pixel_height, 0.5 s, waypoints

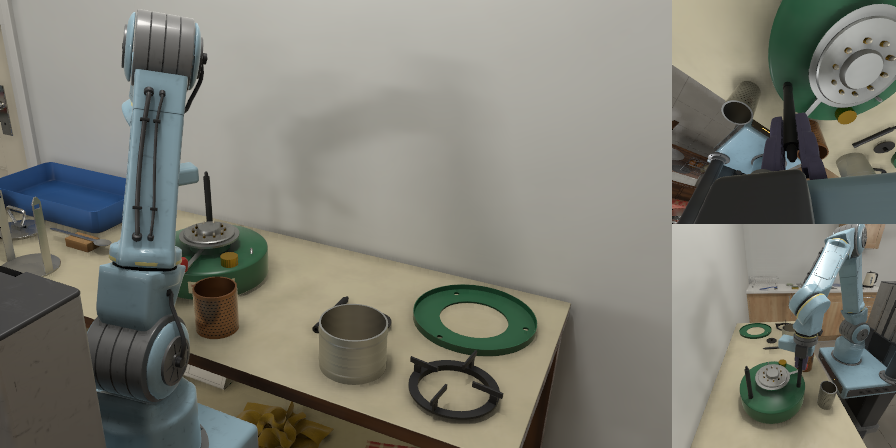R -336 498 1163, 0 100 0, 85 0 52, 12. Camera 668, 0 41 91, 100 -1 0

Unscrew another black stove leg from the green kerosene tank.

R162212170500377500488
